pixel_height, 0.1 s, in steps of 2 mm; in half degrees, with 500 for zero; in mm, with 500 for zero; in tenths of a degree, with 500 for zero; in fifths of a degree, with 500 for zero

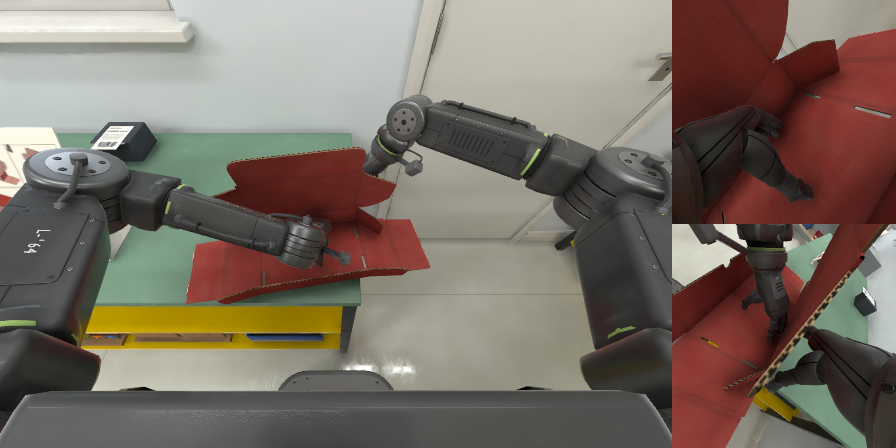R 71 439 389, 20 98 0, -98 20 -2, 81, tips 14 24 105, 28 122 79, 4 129 86, -15 122 82, -34 103 71. L -32 532 313, 0 100 2, -17 2 -98, 80, tips 13 8 103, 18 -89 104, 3 -80 107, -11 -90 102, -24 -88 86. Base. Head 0 54. Camera 1308, 0 81 58, 100 0 0

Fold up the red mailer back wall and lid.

R365197434500499499500t500500500i488497505m500499501r500500500l502501500 L321245391498500500501t499502500i500500500m499499500 B500500500 E500500
